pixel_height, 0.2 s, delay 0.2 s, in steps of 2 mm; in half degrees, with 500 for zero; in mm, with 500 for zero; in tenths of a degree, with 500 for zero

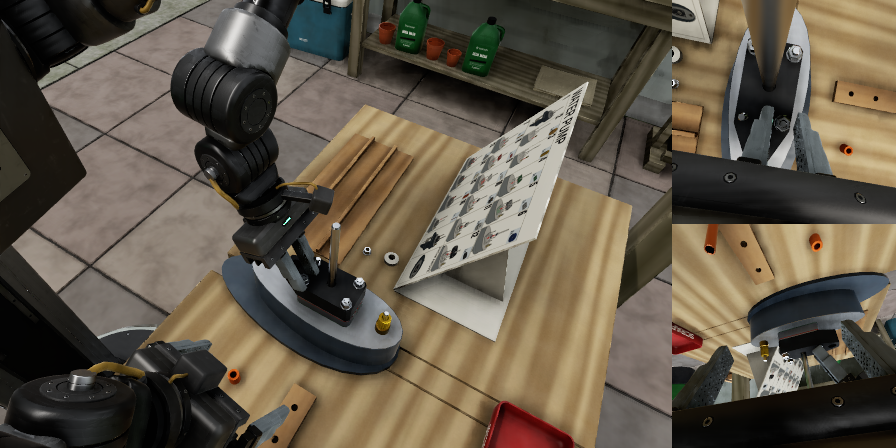R -85 476 157, 35 81 47, -80 0 60, 110. L -20 521 327, 38 90 -23, -53 1 -85, 22. Base. Camera 1468, 4 77 63, 100 -5 0

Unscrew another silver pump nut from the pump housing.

R236381496 L302274474499539501500 B500500500
